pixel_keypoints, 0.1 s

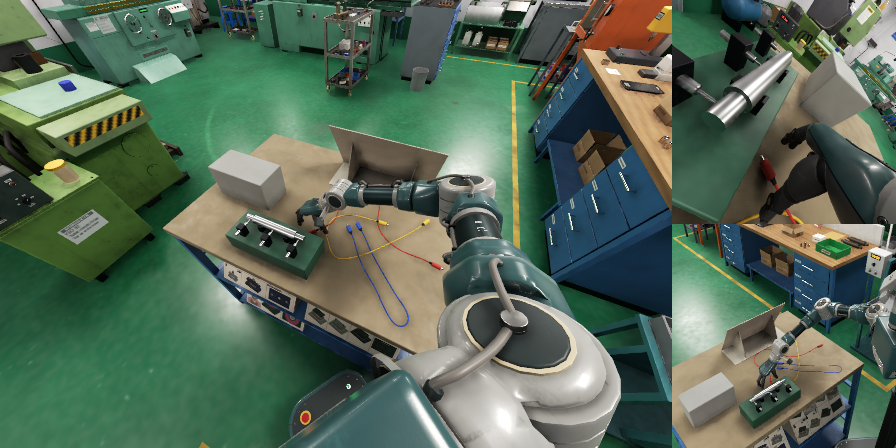R -86 7 827, 0 61 79, -90 -35 27, 90, tips 15 -8 124, 24 97 127, 6 98 126, -10 40 66, -21 39 59. Base. Head -30 52. Camera 689, 0 -61 -79

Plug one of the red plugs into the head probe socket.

R473469498486509500465495498t500511501i500492499m500489500l500500500 B500500500 E501500
